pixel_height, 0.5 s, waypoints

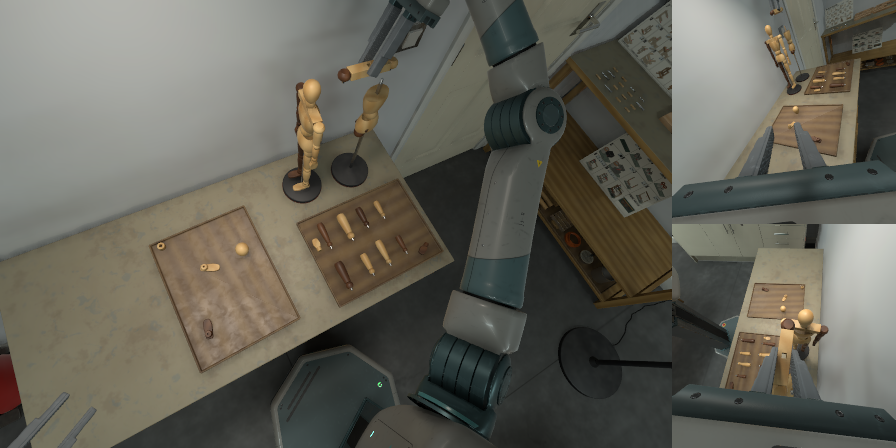R 143 511 541, -36 87 -35, -47 16 87, 23. L -343 685 -94, 35 45 82, 82 28 -50, 38. Base. Camera 1028, 13 93 35, 99 -14 0

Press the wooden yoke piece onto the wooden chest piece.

R387066469520469506477 L073408343501500500500 B500500500
